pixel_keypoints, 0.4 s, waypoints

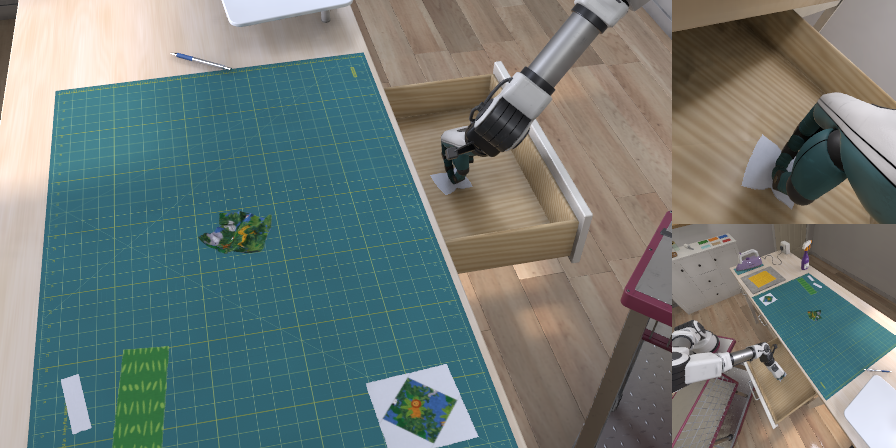R 223 -89 1544, 2 70 71, -33 -67 67, 0, tips 17 41 120, 17 52 120, 6 43 71, -10 40 63. Camera 1832, -2 -70 -71

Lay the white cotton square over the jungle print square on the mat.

R621354500620438495612419504t498480505i498519505m500500502r500500502
